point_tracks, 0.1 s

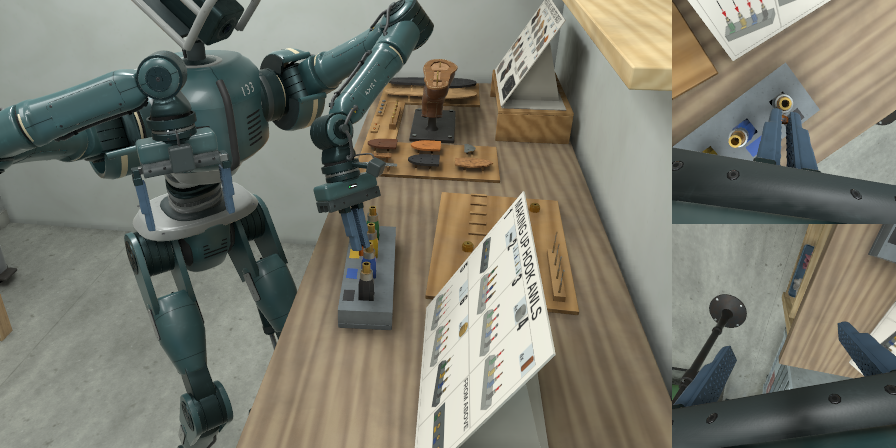R -221 -17 968, 10 92 38, 93 -22 29, 110. L 44 35 1166, 25 96 15, -82 29 -50, 7. Base. Camera 1565, -2 -87 -48
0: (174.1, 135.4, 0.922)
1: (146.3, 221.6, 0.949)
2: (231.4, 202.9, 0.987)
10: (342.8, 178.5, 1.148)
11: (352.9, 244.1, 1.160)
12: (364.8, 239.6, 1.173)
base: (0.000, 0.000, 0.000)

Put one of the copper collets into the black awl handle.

0: (174.1, 135.5, 0.922)
1: (146.3, 221.7, 0.949)
2: (231.4, 202.9, 0.987)
10: (343.6, 179.6, 1.146)
11: (355.2, 244.7, 1.159)
12: (364.2, 241.2, 1.169)
